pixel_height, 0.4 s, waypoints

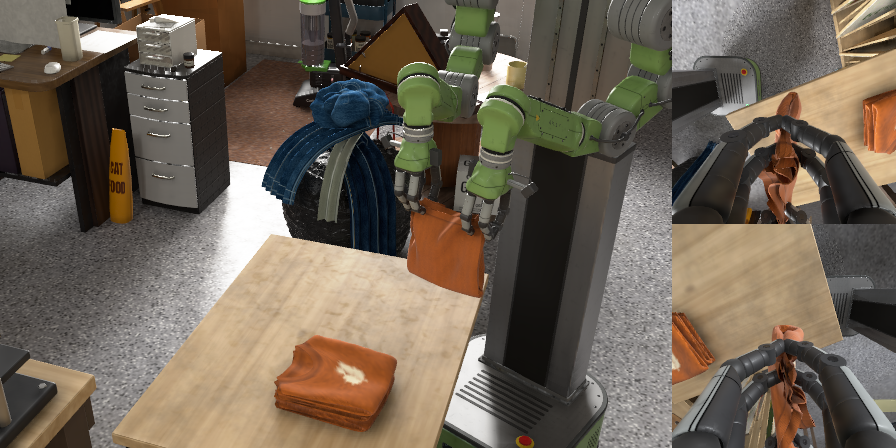R 173 796 1443, 5 100 -4, 66 0 75, 0, tips 19 -4 147, 18 5 147, -18 10 145, -18 -7 144. L 290 795 1343, -5 100 4, -67 -1 -75, 0, tips 18 2 147, 18 -7 148, -18 -8 148, -18 10 147. Base. Camera 1024, 0 50 86, 100 -1 0

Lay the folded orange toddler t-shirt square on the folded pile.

R416205228500500500500t500527482i500460471m500466478r500530481 L481229230500500500500t500473482i500540471m500540471r500460472 B498516488
